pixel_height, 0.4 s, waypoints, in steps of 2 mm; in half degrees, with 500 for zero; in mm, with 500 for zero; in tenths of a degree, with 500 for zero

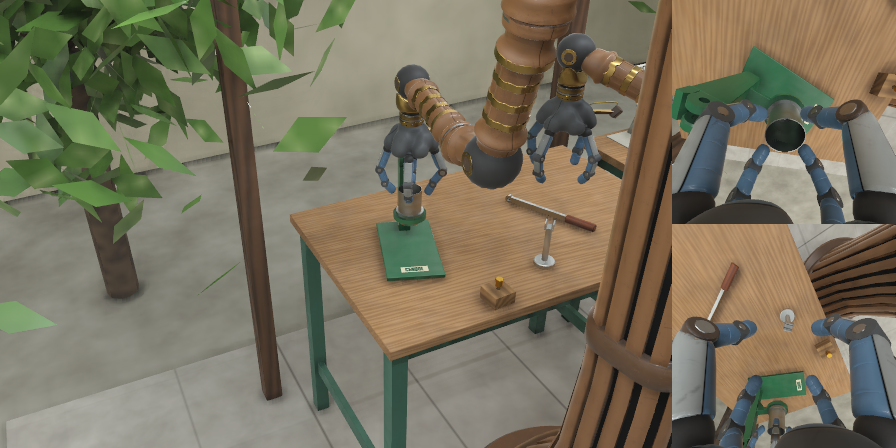R 503 796 1474, 0 100 0, -78 0 -63, 109, tips 0 -65 179, 65 0 179, 0 64 179, -64 0 179. L 154 876 1539, 0 100 -1, 98 0 -18, 71, tips 0 45 179, 45 0 179, 0 -46 179, -45 0 179. Base. Camera 1854, -2 54 84, 100 4 0

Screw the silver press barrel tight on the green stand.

R558166529500500500501t500500500i500500500m500500500r499500500 L409187488501438500501t500500500i500500500m500500500r500500500 B500500500
